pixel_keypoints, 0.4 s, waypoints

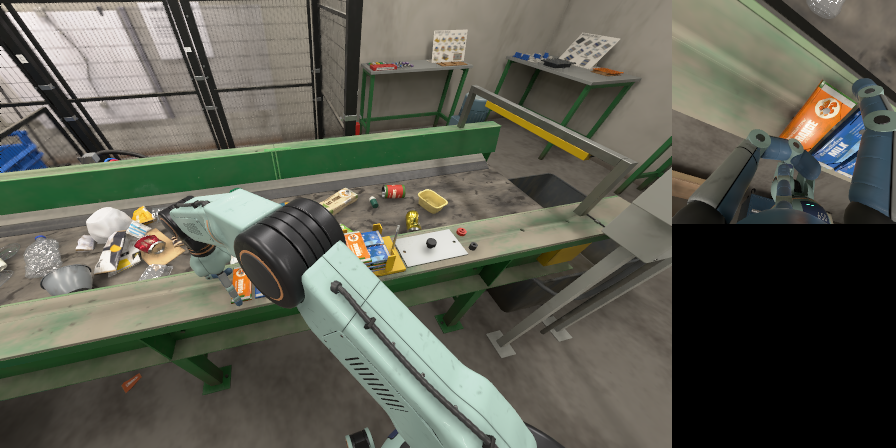R -320 164 691, -1 71 71, 97 -17 18, 117, tips 0 26 97, 75 43 144, -75 43 144. Base. Camera 639, 0 -70 -71

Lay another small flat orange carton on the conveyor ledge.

R390510430379575412425539464t500499498i500500500m500500500 B500500500
